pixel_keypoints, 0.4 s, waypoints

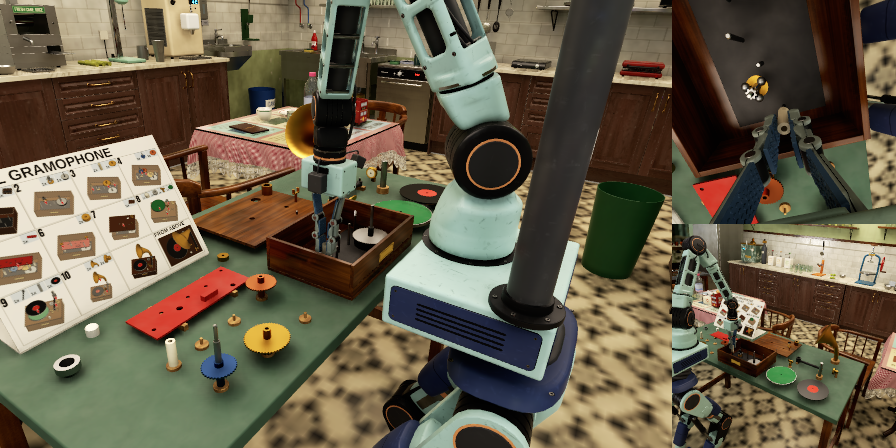R -21 41 952, -5 91 41, 85 25 -46, 14. Base. Camera 530, 3 -91 -42

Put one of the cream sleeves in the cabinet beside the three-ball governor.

R491451502484528498493533505 B500500500
